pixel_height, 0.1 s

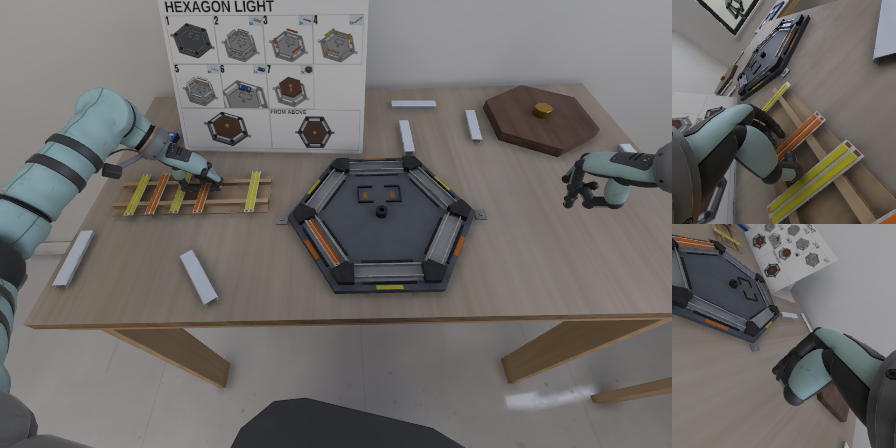R 342 371 302, -2 100 5, -51 -6 86, 0, tips 18 37 67, 15 40 104, 5 37 62. L -288 481 439, 0 100 0, -100 0 -1, 13, tips 14 -21 90, 14 -57 92, 5 -37 62. Base. Head 12 46. Camera 493, -2 81 59, 100 3 0

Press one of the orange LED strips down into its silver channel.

Rt501501500i499501501m500499500 L204190012500500500494t500495501i500504500m500500500 B500500500
